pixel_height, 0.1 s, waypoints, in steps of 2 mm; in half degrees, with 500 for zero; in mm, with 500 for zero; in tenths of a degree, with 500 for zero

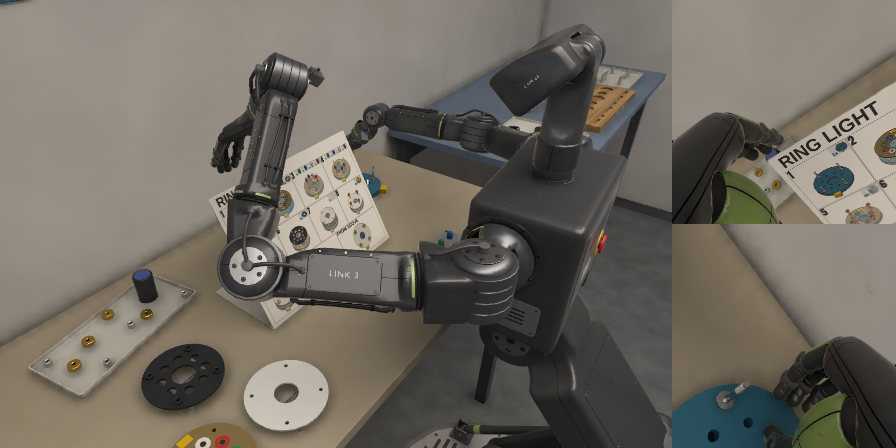R -3 737 1373, -1 100 0, -97 -1 26, 24, tips 16 31 122, 21 68 124, 4 71 125, -13 72 121, -28 73 109. L -162 443 850, 0 100 0, 81 0 -58, 96, tips 15 12 123, 21 -106 124, 4 -106 125, -13 -107 122, -28 -104 102. Base. Camera 1614, -1 55 83, 100 2 0

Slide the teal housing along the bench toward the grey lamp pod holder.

R340175438501500499518t499487503i500507502m500504501r500504500l500505500 L253170586 B501500500
